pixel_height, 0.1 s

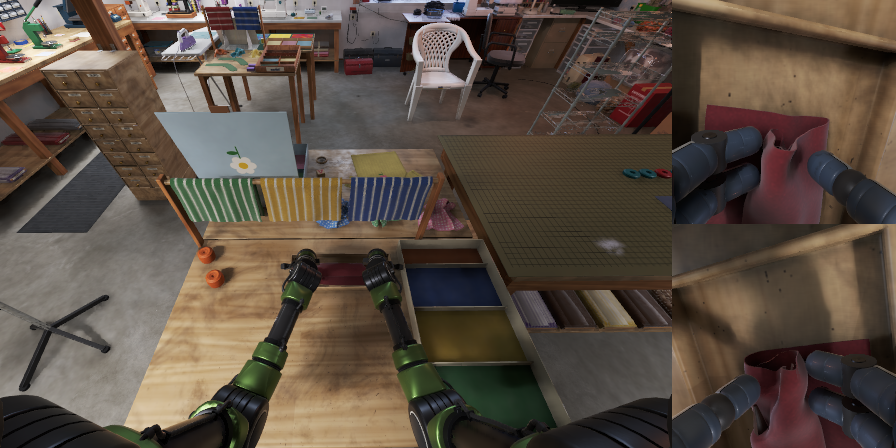R 139 842 527, 5 94 34, -11 34 -93, 26, tips 0 -22 145, 12 21 146, -12 21 146. L -99 843 527, -3 94 34, -7 -34 94, 26, tips 0 22 145, 12 -21 147, -12 -21 146. Base. Head 0 48. Camera 881, 0 74 67, 100 0 0

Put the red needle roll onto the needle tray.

R374268042492499501501t500500500i500501500m500501500 L308268042491500499500t500500500i500499500m500499500 E499500
